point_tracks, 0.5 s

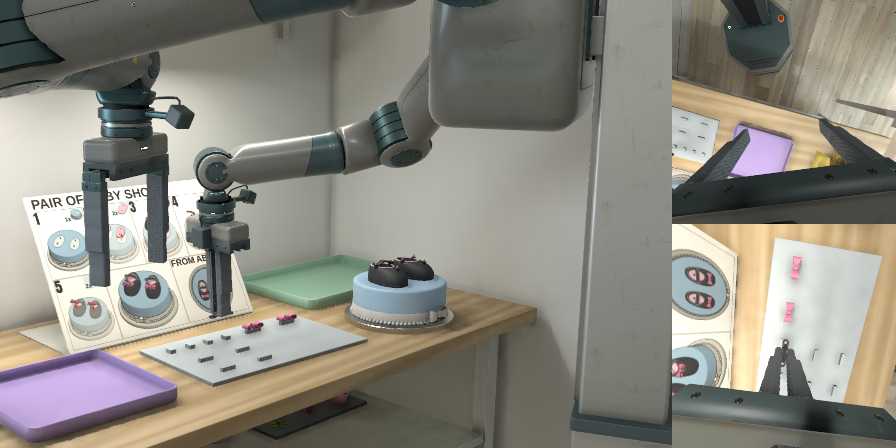R -212 154 1720, 1 97 23, 70 16 -70, 10. L -266 52 1212, -2 98 19, -33 17 -93, 128. Base. Camera 549, 2 -98 -19
0: (216.8, 243.6, 1.692)
1: (214.5, 305.2, 1.731)
2: (224.6, 308.8, 1.710)
10: (126.9, 171.1, 1.190)
11: (96.8, 276.1, 1.143)
12: (158.1, 251.9, 1.281)
base: (0.000, 0.000, 0.000)

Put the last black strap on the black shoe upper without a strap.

0: (274.4, 216.6, 1.750)
1: (271.4, 277.2, 1.786)
2: (281.2, 279.8, 1.768)
10: (127.7, 170.6, 1.190)
11: (97.7, 275.6, 1.144)
12: (158.9, 251.4, 1.281)
